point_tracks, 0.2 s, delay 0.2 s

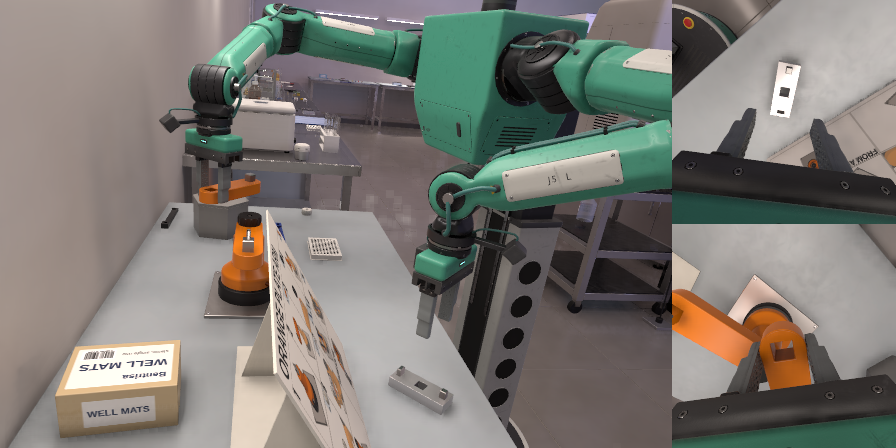R -244 -61 947, -9 94 33, -83 -26 49, 45. L 154 150 739, -9 94 34, -63 21 -75, 61. Base. Camera 515, 9 -94 -34
0: (212.7, 132.0, 0.907)
1: (223.9, 196.3, 0.931)
2: (200.8, 188.8, 0.964)
10: (447.5, 248.4, 0.699)
11: (421.5, 329.2, 0.709)
12: (446.0, 310.4, 0.770)
base: (0.000, 0.000, 0.000)

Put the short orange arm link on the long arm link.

0: (227.0, 131.8, 0.890)
1: (233.3, 197.3, 0.911)
2: (219.1, 189.6, 0.949)
10: (447.4, 248.5, 0.699)
11: (421.3, 329.2, 0.709)
12: (445.8, 310.4, 0.770)
